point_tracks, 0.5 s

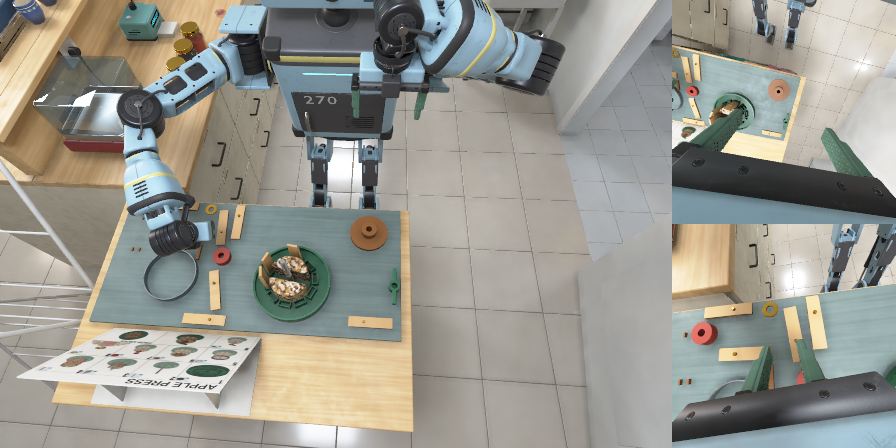R -378 8 1070, 1 -13 99, 100 -6 -2, 35. L 102 -227 754, 4 46 89, 100 5 -7, 110. Base. Camera 1051, -4 -45 -89
0: (185.7, 232.1, 0.951)
1: (193.4, 226.4, 1.070)
2: (212.4, 225.2, 1.069)
10: (391.5, 59.9, 0.647)
11: (418.5, 111.2, 0.749)
12: (353.5, 109.2, 0.758)
base: (0.000, 0.000, 0.000)

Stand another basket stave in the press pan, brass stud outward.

0: (197.4, 238.5, 0.979)
1: (203.7, 231.4, 1.099)
2: (222.2, 230.6, 1.098)
10: (391.5, 60.1, 0.647)
11: (418.5, 111.3, 0.749)
12: (353.5, 109.4, 0.758)
